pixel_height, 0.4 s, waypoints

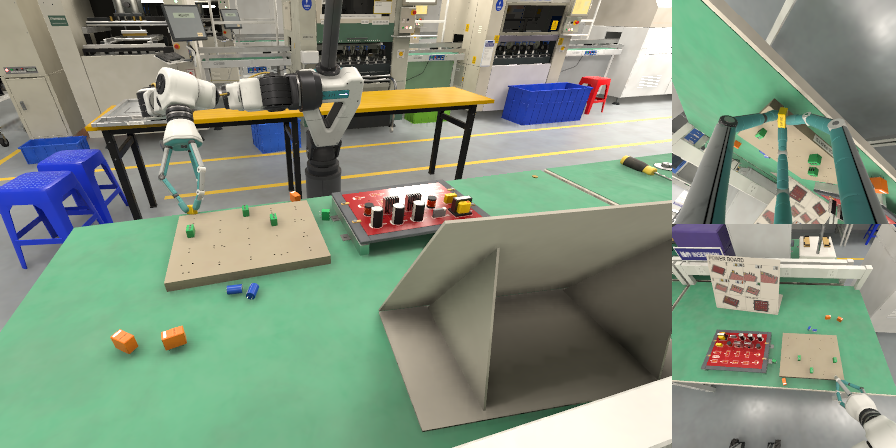R -338 384 701, 16 80 -57, 90 12 42, 12, tips 0 -13 202, 3 7 197, -15 6 200. Base. Camera 398, 0 53 85, 100 0 0

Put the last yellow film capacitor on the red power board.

R192206009495501497488t500521493i491485494m523489491 B500500500
